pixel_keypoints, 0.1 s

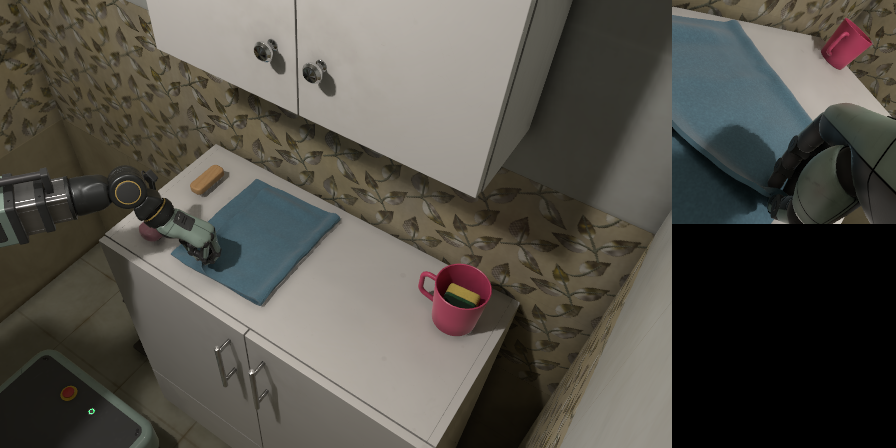R -287 70 1328, 1 70 72, 99 9 -10, 2, tips 16 39 123, 23 57 125, 6 57 124, -10 41 58. Camera 1098, 2 -65 -76

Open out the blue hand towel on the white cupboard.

R358482488364541489371542489t500506498i499496499m500497499r500501498
